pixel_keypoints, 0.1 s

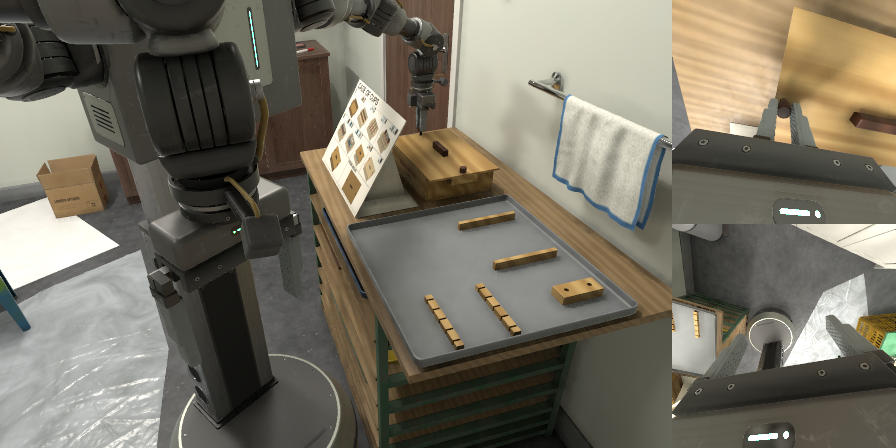R -87 86 463, 7 85 53, -70 42 -58, 110. L 283 -325 1622, 7 85 53, 25 50 -83, 19. Base. Camera 718, -7 -85 -53

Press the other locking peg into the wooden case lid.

R384470500 L584301501585356506582353497 B500500500
